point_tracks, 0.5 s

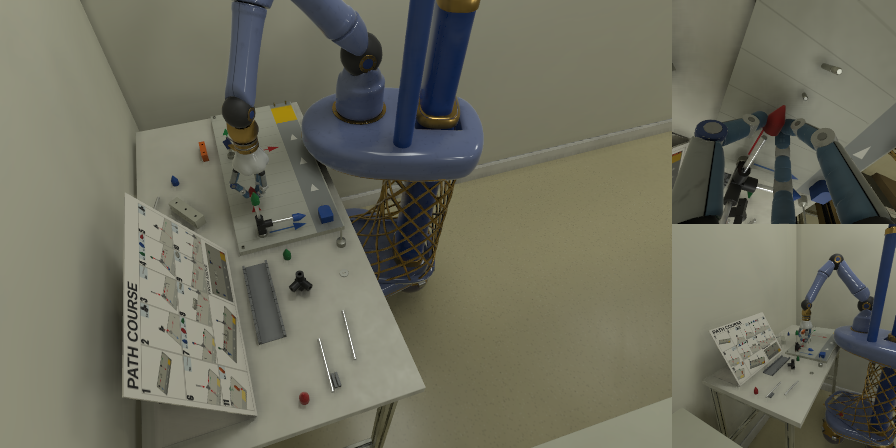R -213 -90 1139, 3 66 75, 95 -24 18, 11, tips 0 -29 146, 5 1 147, -6 1 148. Base. Camera 868, -1 -64 -77
0: (248.4, 155.6, 1.048)
1: (251.0, 191.4, 1.136)
2: (262.1, 188.8, 1.141)
3: (0.000, -0.029, 0.146)
4: (0.005, 0.001, 0.147)
5: (-0.006, 0.001, 0.148)
base: (0.000, 0.000, 0.000)

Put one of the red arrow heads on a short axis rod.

0: (248.3, 158.3, 1.040)
1: (250.4, 194.2, 1.127)
2: (262.6, 191.4, 1.133)
3: (0.000, -0.020, 0.143)
4: (-0.010, -0.006, 0.138)
5: (0.010, -0.007, 0.137)
